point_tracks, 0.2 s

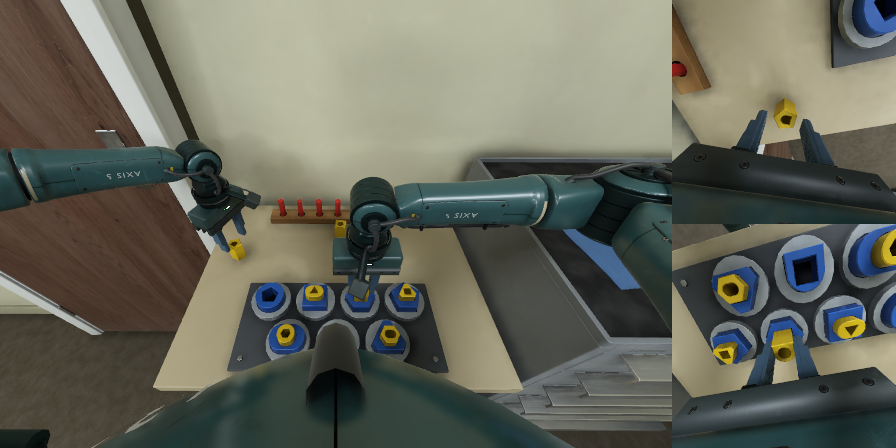R 51 122 489, 0 70 71, -100 0 0, 26. L -243 34 593, 0 69 72, -42 65 -63, 47. Base. Head 0 46. Camera 514, 0 -70 -72
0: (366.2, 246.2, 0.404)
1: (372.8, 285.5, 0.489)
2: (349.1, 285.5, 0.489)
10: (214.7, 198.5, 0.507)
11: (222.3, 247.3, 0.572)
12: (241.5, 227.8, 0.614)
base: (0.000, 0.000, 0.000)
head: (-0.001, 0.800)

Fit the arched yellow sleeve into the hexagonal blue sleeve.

0: (366.1, 246.9, 0.405)
1: (366.2, 286.0, 0.490)
2: (355.5, 285.9, 0.490)
